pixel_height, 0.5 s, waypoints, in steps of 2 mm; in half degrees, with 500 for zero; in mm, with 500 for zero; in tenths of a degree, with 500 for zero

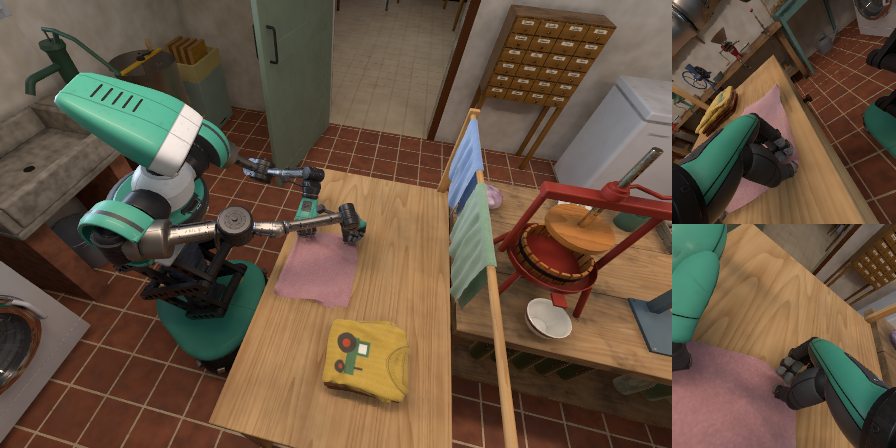R 85 916 704, -6 99 -14, 38 15 91, 10, tips 16 33 124, 21 61 125, 4 56 126, -13 52 122, -28 58 110. L -83 914 726, -2 99 -13, 18 13 97, 8, tips 15 -29 125, 21 -53 126, 4 -51 126, -13 -52 122, -28 -52 109. Base. Camera 1732, 4 76 64, 100 -5 0

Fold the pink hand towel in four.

R346239406500500500490t499507500i500491500m500491499r500495500l500492500 L302233406500500501492t501487500i500507498m500506499r500506500l500504500 B500500500
